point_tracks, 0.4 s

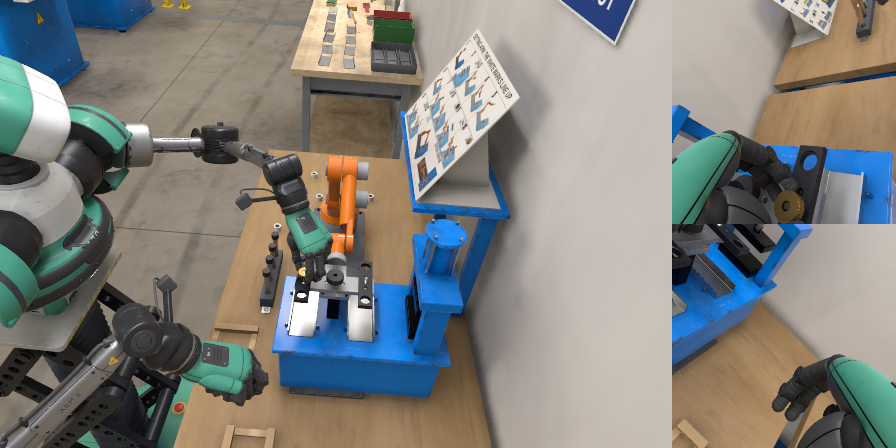R -168 270 739, -5 76 65, 99 -6 14, 37, tips 15 21 124, 24 73 125, 7 73 126, -10 40 66, -21 39 60. L -68 101 960, -7 76 64, -62 -54 57, 22, tips 15 -30 124, 24 -67 125, 6 -67 125, -10 -40 66, -21 -39 59. Base. Camera 1005, 6 -76 -64
0: (224.6, 344.4, 0.661)
1: (214.8, 389.0, 0.734)
2: (250.3, 385.2, 0.743)
3: (0.015, 0.021, 0.124)
4: (0.024, 0.073, 0.125)
5: (0.007, 0.073, 0.126)
6: (-0.010, 0.040, 0.066)
7: (-0.021, 0.039, 0.060)
10: (304.6, 228.0, 0.883)
11: (297.5, 264.4, 0.972)
12: (308.9, 276.3, 0.948)
13: (0.015, -0.030, 0.124)
14: (0.024, -0.067, 0.125)
15: (0.006, -0.067, 0.125)
16: (-0.010, -0.040, 0.066)
17: (-0.021, -0.039, 0.059)
base: (0.000, 0.000, 0.000)

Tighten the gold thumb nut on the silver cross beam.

0: (224.8, 344.6, 0.661)
1: (215.0, 389.2, 0.734)
2: (250.4, 385.4, 0.743)
3: (0.015, 0.020, 0.124)
5: (0.007, 0.074, 0.125)
7: (-0.021, 0.039, 0.059)
10: (305.6, 227.8, 0.883)
11: (301.4, 266.5, 0.968)
12: (306.3, 274.0, 0.952)
13: (0.019, -0.063, 0.110)
14: (0.022, -0.048, 0.119)
15: (0.005, -0.050, 0.119)
16: (-0.010, -0.040, 0.061)
17: (-0.020, -0.039, 0.056)
